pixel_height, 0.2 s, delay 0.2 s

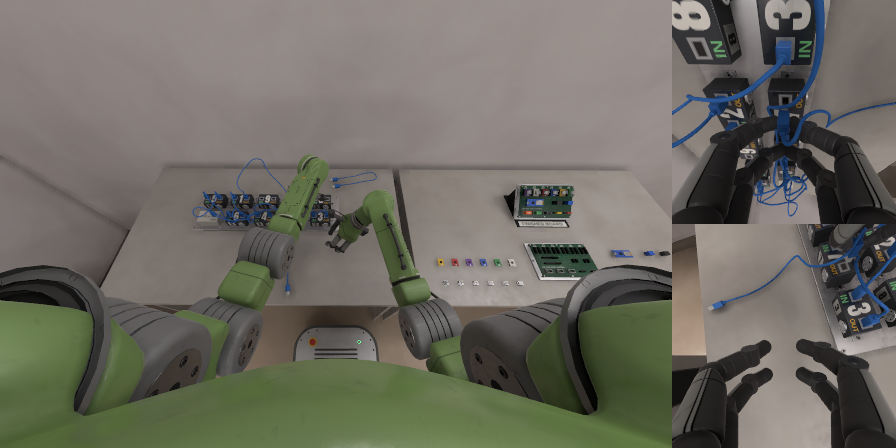R -7 716 340, -48 88 0, 21 11 97, 27, tips 18 -21 146, 18 22 146, -18 21 147, -18 -22 146. L -170 739 486, -40 92 4, -4 3 -100, 6, tips 18 10 145, 18 -12 146, -18 -3 147, -18 6 147. Base. Head 0 60. Camera 838, 0 87 49, 100 0 0

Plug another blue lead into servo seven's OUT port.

R333239123500500500499t500500500i500500500m500500500r500500500 L292208097501500499494t500472482i500541471m500545463r500457465 B500500500 E499500
